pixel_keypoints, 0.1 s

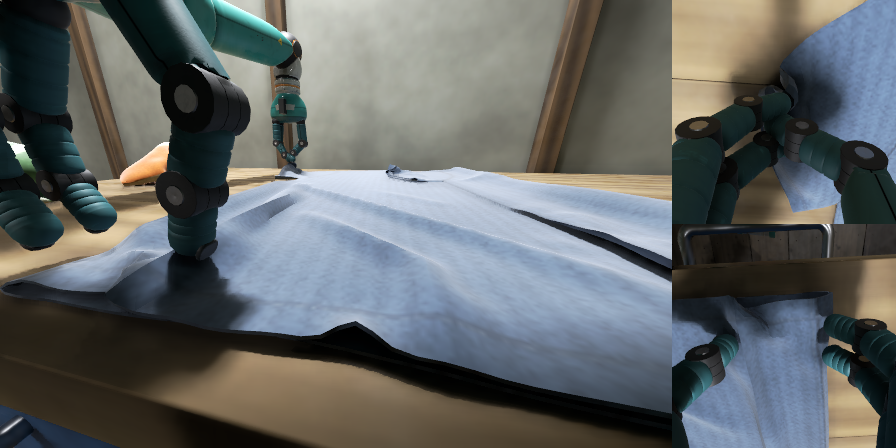R -102 -5 105, -3 95 31, -98 -9 20, 57, tips 0 -40 146, 12 34 147, -12 34 147. L -118 -171 586, -1 95 31, 98 8 -19, 0, tips 0 -4 140, 12 -4 146, -12 9 140. Base. Head 25 18. Camera 879, 0 -95 -31

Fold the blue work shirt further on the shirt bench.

R177068509347501511228480501t500503500i500499500m500500500 L452325500t500481487i500524486m500509494 B500500500 E500500
